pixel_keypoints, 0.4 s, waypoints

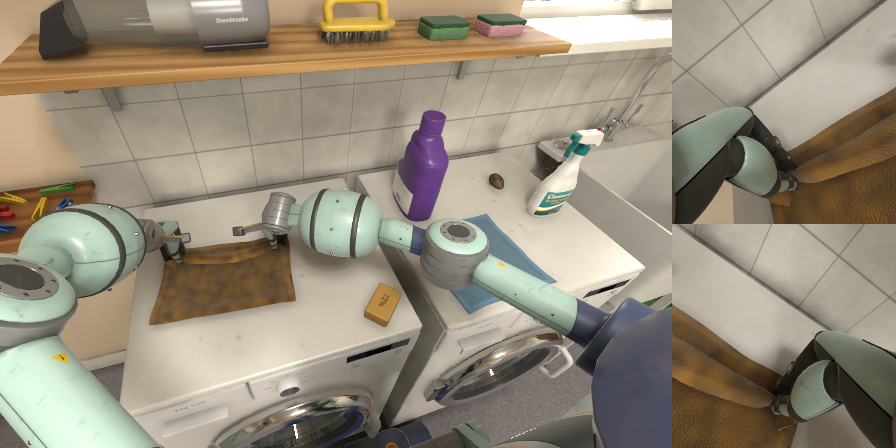R -156 47 828, -5 71 70, -24 -69 68, 0, tips 16 39 125, 22 53 126, 2 49 125, -12 47 122. L -375 77 782, -4 70 71, 24 69 -68, 0, tips 16 -39 125, 22 -54 127, 2 -50 125, -12 -47 122. Camera 652, 4 -71 -71

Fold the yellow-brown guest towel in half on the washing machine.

R434470505439543474435503534t499460499i498540499m502542501r499545501 L326491502342568468344523534t499541499i498462499m502457501r499456500
